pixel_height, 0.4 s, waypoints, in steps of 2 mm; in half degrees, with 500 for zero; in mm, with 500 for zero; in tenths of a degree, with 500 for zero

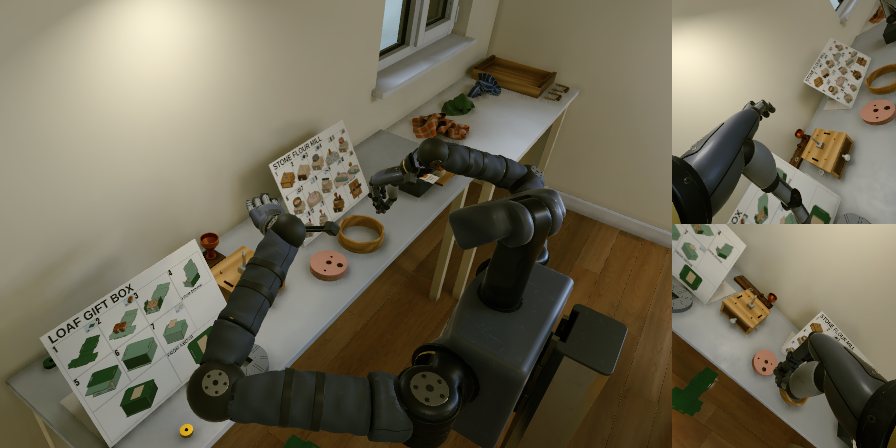R 173 818 1141, 0 100 0, -90 0 43, 0, tips 14 39 123, 22 48 125, 4 50 125, -12 51 122, -27 53 110. L -97 777 945, -19 93 32, 24 35 -91, 96, tips 15 36 107, 21 -130 107, 4 -131 108, -13 -131 104, -30 -123 86. Base. Camera 1954, 4 61 79, 100 -7 0

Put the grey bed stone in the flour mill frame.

R379207568t500503499i501503500m500499500r500500500l500501500 L247263572475455475500t500499500m500500500r500500501l499498498 B500500500
